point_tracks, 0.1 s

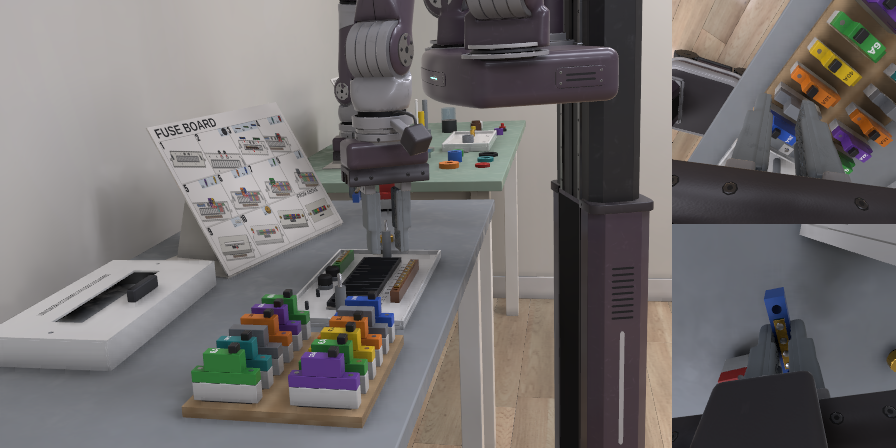R 48 -72 1936, 5 97 23, -99 2 15, 13. L 62 20 1044, 6 97 23, -98 10 -17, 23. Base. Camera 427, -6 -97 -22
0: (354.1, 136.3, 1.909)
1: (364.1, 190.1, 1.934)
2: (349.3, 190.4, 1.939)
10: (382.2, 140.0, 1.016)
11: (369.1, 241.8, 1.040)
12: (404.1, 238.2, 1.047)
base: (0.000, 0.000, 0.000)

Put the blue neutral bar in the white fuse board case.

0: (356.1, 137.7, 1.879)
1: (363.4, 192.4, 1.905)
2: (354.2, 192.6, 1.908)
10: (382.2, 140.1, 1.016)
11: (369.0, 241.9, 1.040)
12: (404.1, 238.3, 1.047)
